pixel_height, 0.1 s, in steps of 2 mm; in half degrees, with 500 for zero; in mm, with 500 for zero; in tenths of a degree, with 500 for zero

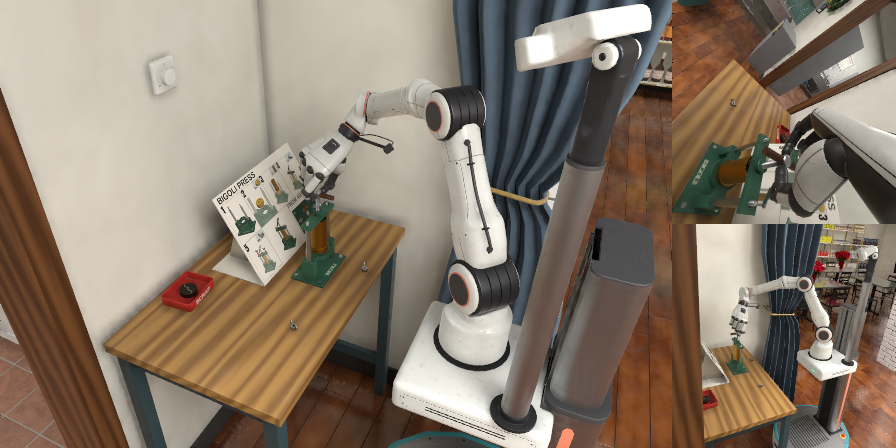R -59 783 1318, -30 94 18, -66 -6 -75, 8, tips 26 47 154, 27 88 158, 9 64 89, -14 61 79, -31 60 72. Base. Camera 1889, 0 55 83, 100 0 0

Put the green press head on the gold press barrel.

R315191560500500500504t499495499i499505499m500500503r500499502l501499503 B500500500
